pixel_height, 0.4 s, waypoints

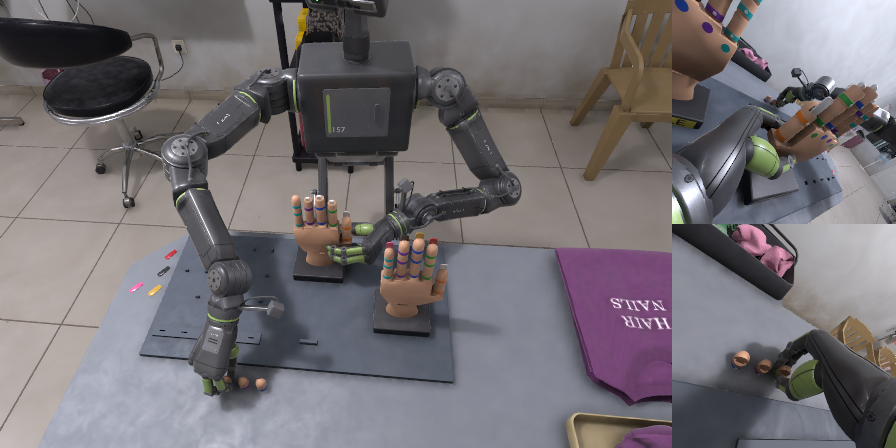R -250 849 339, -3 100 -7, -33 -8 -94, 8, tips 15 35 123, 24 56 124, 6 61 125, -10 43 56, -22 42 51. L -36 768 619, -98 15 11, 11 1 99, 22, tips 15 -29 124, 24 -66 125, 7 -66 125, -11 -43 56, -22 -41 51. Base. Camera 871, -3 75 66, 100 4 0

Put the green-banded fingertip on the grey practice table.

R226379021500500500508t500495500i500504500m500504500r500500500l501499501 L332243100500501500486t500472489i497519493m498514495r500500500l500500500 B500500500
